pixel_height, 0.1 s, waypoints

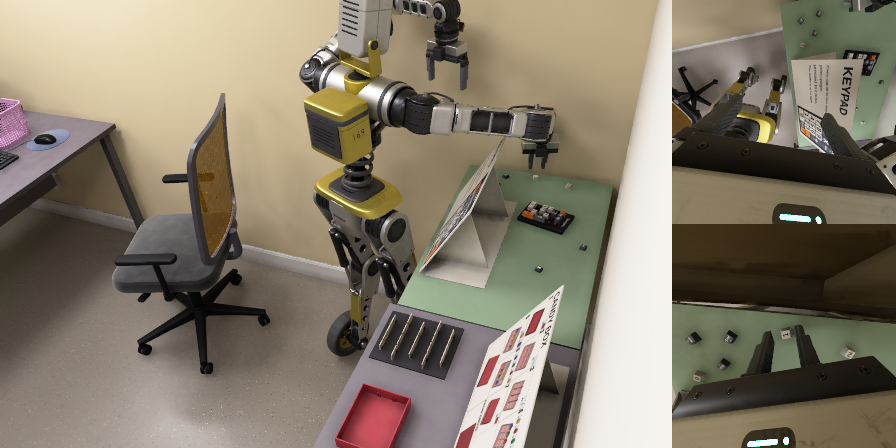R 543 1144 1697, 3 98 20, 99 0 -14, 30. L 236 775 1642, 0 100 0, 67 0 -75, 110. Base. Camera 1197, -8 61 79, 99 12 0

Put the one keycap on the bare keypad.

R536164053500499500500 L446080422 B499500500
